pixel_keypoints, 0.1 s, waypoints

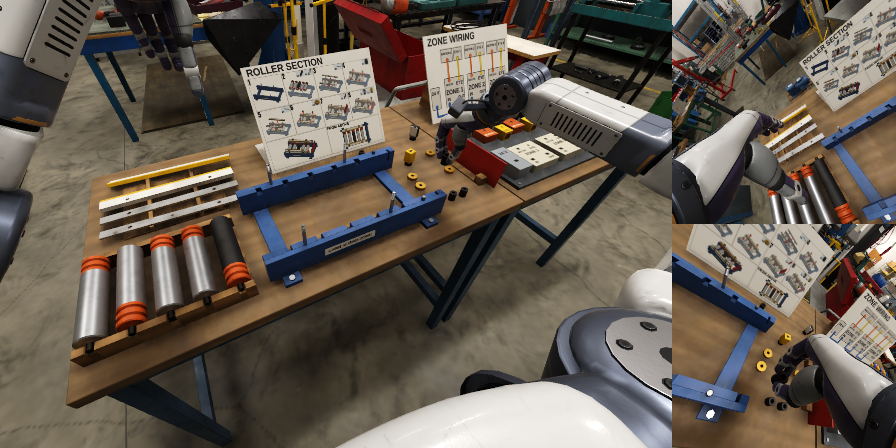R 269 -166 701, 0 69 72, -31 -69 66, 12, tips 15 32 124, 23 58 125, 6 60 125, -11 43 56, -22 41 51. L -215 -222 424, 0 69 72, 46 64 -61, 96, tips 15 12 123, 21 -106 124, 4 -106 125, -13 -107 122, -28 -104 102. Base. Camera 545, 0 -69 -72

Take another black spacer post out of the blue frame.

R631357553618425553613419540t500511497i499495498m500494497r501499500l501499501 L317125501 B500500500
